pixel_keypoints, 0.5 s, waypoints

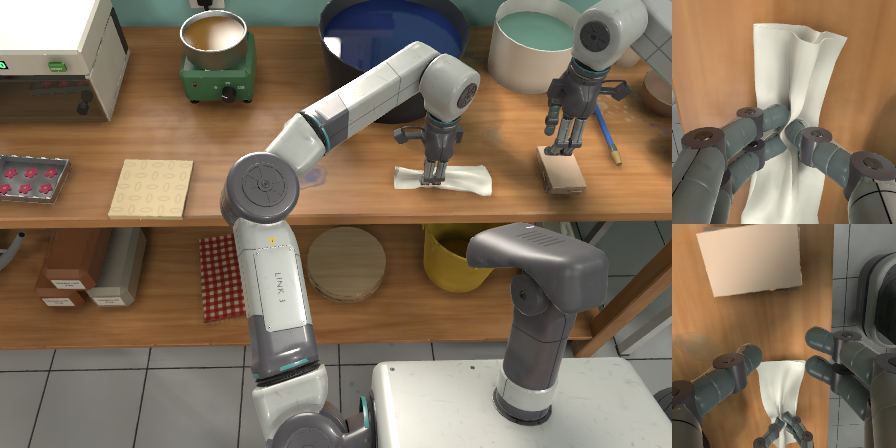R 395 -156 991, -2 56 83, 0 83 -56, 30, tips 0 -24 146, 12 23 147, -12 23 146. L 186 -98 1092, -1 56 83, 0 -83 56, 0, tips 0 9 146, 12 -5 147, -12 -4 147. Camera 1715, 2 -56 -83

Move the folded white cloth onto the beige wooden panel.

R740295500712354501718388498t500500500i500500500m500500500 L608298409596366418598378417t500488495i500509496m500510496
